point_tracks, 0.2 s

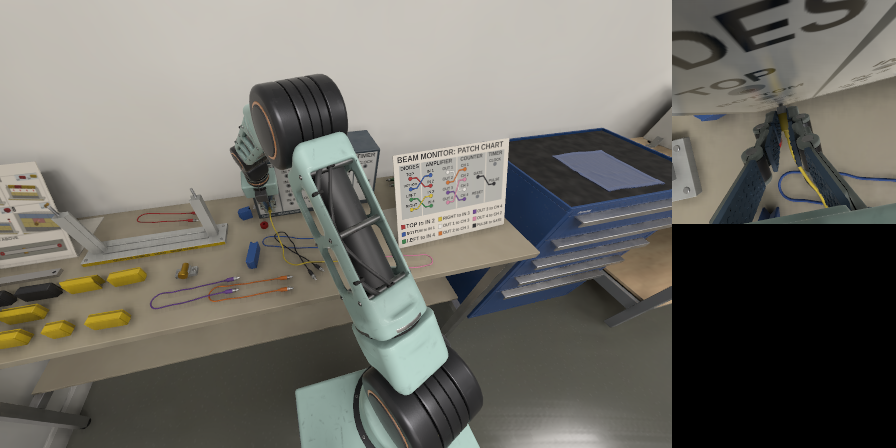R -235 -59 844, -8 40 91, 98 -15 15, 11. Base. Head -14 46. Camera 636, 0 -70 -72
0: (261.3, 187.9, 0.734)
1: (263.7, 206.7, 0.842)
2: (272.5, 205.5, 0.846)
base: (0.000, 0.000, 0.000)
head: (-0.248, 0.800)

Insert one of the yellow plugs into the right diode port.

0: (261.9, 187.6, 0.737)
1: (265.5, 205.4, 0.847)
2: (271.4, 204.6, 0.850)
head: (-0.248, 0.799)
